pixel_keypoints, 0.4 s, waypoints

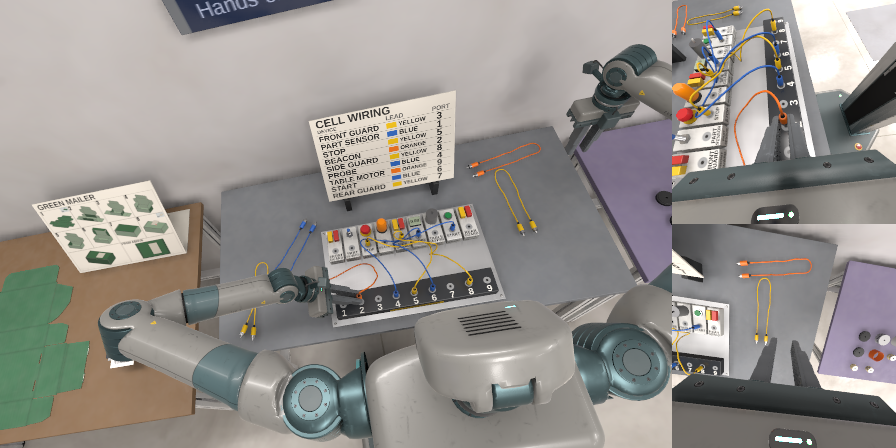R 637 -202 1005, 15 45 88, 98 -19 -7, 27. L 59 214 1107, 74 23 63, 13 87 -48, 14. Base. Camera 1163, -15 -46 -88

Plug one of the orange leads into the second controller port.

R759337500 L489604513520616515519606509
